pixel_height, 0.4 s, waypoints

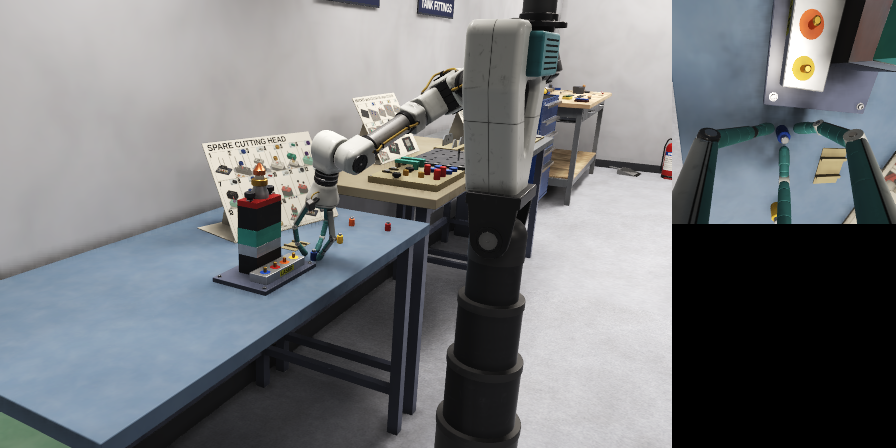R -45 526 1474, -13 98 17, -61 -21 76, 31, tips 0 -22 200, 19 11 200, -19 11 199. Base. Camera 548, 1 29 96, 100 -3 0

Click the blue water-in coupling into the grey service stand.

R313251022500500500485t500509500i493495500m507496500 B500500500
